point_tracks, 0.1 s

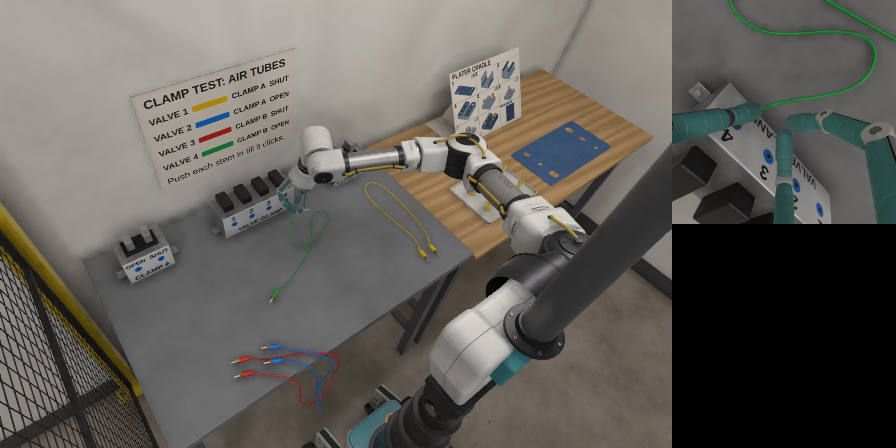R -133 -52 1319, -29 50 82, -49 66 -57, 18, tips 0 -29 199, 7 5 199, -7 5 199. Base. Camera 1955, 8 -62 -78
0: (300.1, 183.2, 1.221)
1: (294.6, 201.8, 1.330)
2: (287.8, 209.7, 1.308)
3: (0.000, -0.029, 0.199)
4: (0.007, 0.005, 0.199)
5: (-0.007, 0.005, 0.199)
base: (0.000, 0.000, 0.000)

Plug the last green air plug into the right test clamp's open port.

0: (299.7, 193.2, 1.195)
1: (290.8, 213.0, 1.298)
2: (287.4, 222.4, 1.275)
3: (0.000, -0.028, 0.199)
4: (0.007, 0.004, 0.199)
5: (-0.007, 0.004, 0.200)
